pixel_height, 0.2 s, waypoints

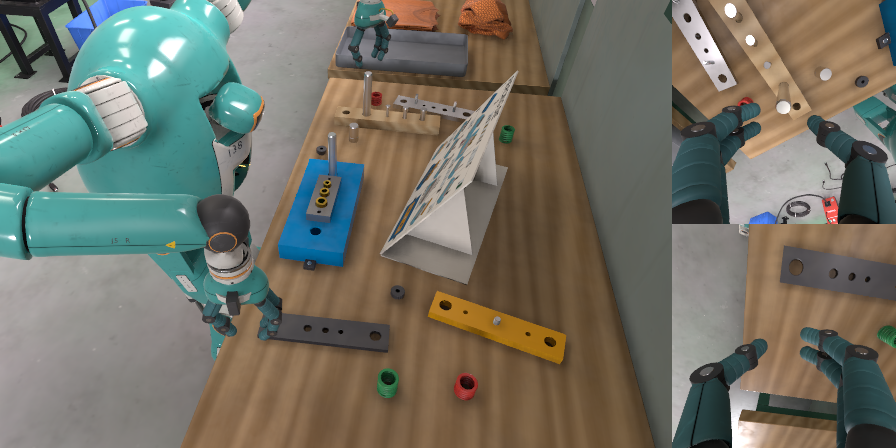R -148 649 413, 0 100 0, 100 0 6, 35, tips 0 -27 146, 12 25 147, -12 25 146. L 79 581 1192, 0 100 0, -73 1 -68, 50, tips 0 34 145, 12 -33 147, -12 -33 147. Base. Camera 784, -1 71 70, 100 1 0

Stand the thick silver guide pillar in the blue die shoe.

R247327134500500500501t500500500i500500500m500500500 L367061189500500501490t500495500i500505500m500505500 B500500500
